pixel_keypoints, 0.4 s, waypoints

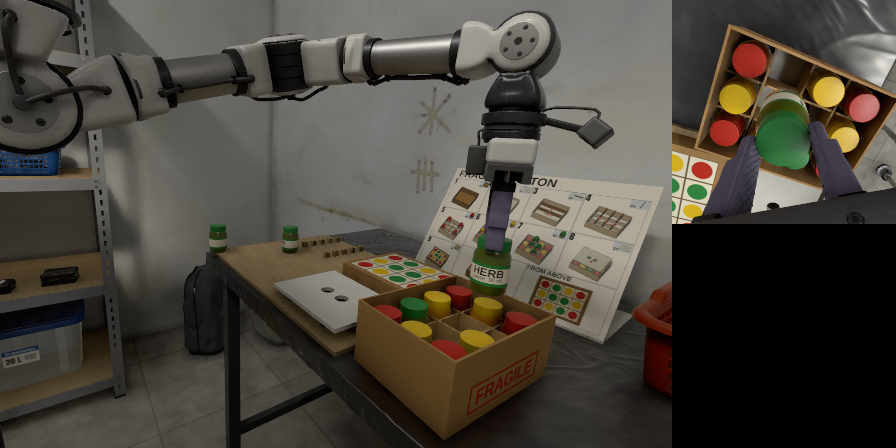R 204 16 439, -6 97 22, -36 18 -91, 39. Base. Camera 302, 6 -97 -22

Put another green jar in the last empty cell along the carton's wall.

R689393463671536426673542507
